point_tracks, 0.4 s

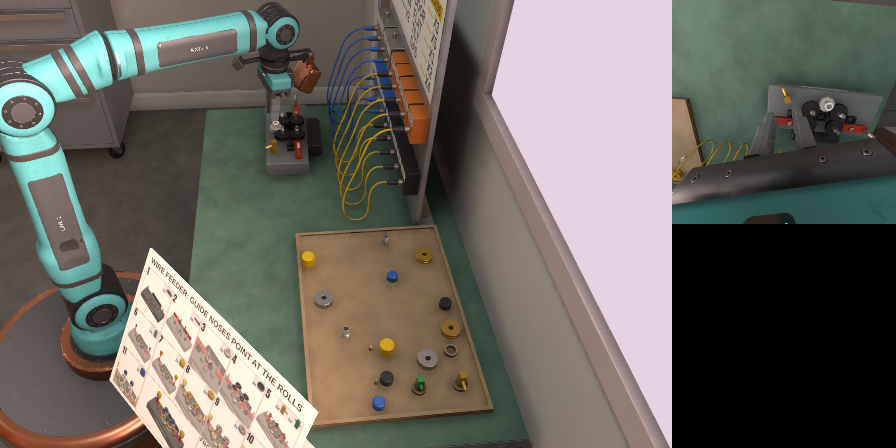R -159 -278 1459, -11 73 68, -40 -66 64, 24. Base. Camera 1018, 2 -70 -71
0: (273.2, 67.3, 1.377)
1: (274.1, 115.9, 1.445)
2: (268.3, 106.4, 1.473)
base: (0.000, 0.000, 0.000)

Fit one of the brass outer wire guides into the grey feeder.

0: (268.4, 72.8, 1.387)
1: (275.4, 119.5, 1.460)
2: (266.8, 110.9, 1.485)
